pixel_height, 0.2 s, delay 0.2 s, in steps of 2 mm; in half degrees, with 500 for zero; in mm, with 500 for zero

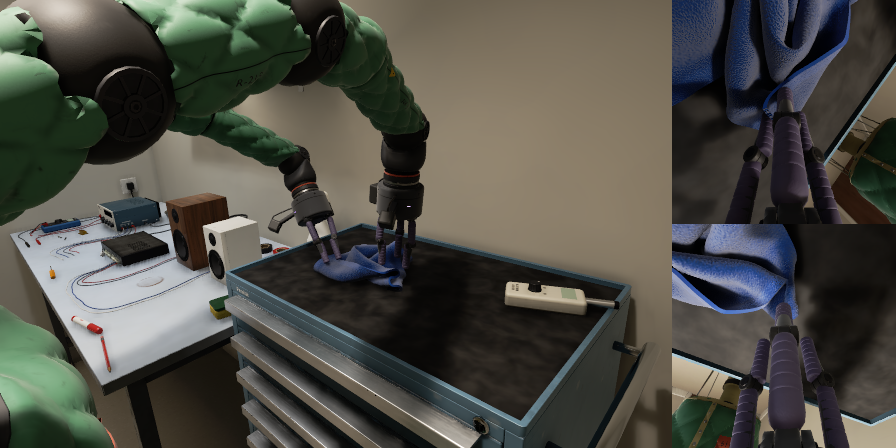R 95 298 729, -8 99 9, 98 6 20, 39. L -36 332 837, 30 82 -49, 43 -57 -70, 22. Camera 1331, -2 29 96, 100 7 0

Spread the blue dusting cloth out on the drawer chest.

R394256517 L329256499500500500490
